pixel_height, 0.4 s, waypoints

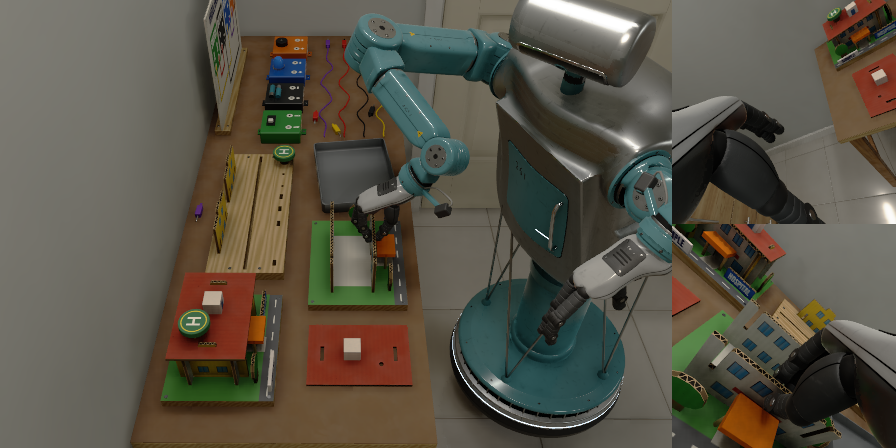R 65 889 878, -9 100 1, -99 -9 4, 3, tips 15 35 124, 22 53 126, 4 54 126. L 327 688 525, 0 100 0, 92 0 39, 96, tips 15 12 123, 21 -106 124, 4 -106 125. Base. Camera 981, 0 70 71, 100 1 0

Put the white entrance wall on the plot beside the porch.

R371234092500500500509t500494500i500508500m500507500 L583315292 B500500500
